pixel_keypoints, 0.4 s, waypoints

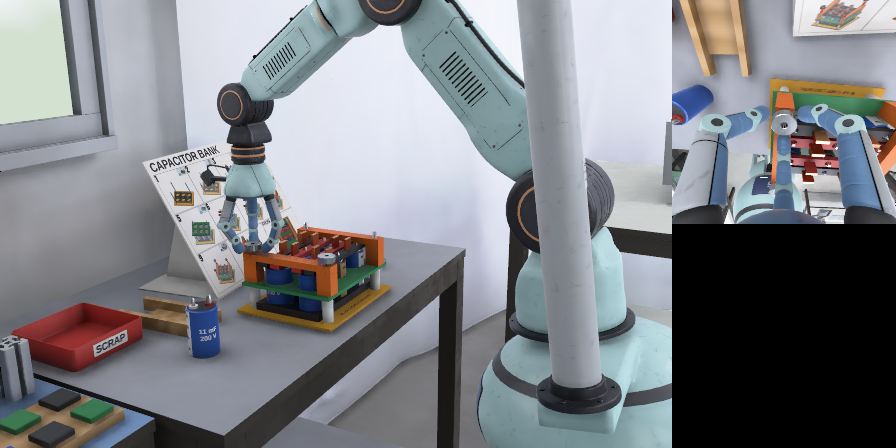R -151 35 1266, 2 97 26, 82 -16 55, 37, tips 0 -27 147, 23 13 146, -23 13 146. Base. Camera 493, -2 -96 -26

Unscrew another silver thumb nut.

R413430500405526518428529482t500506500i497498500m504498500 B500500500
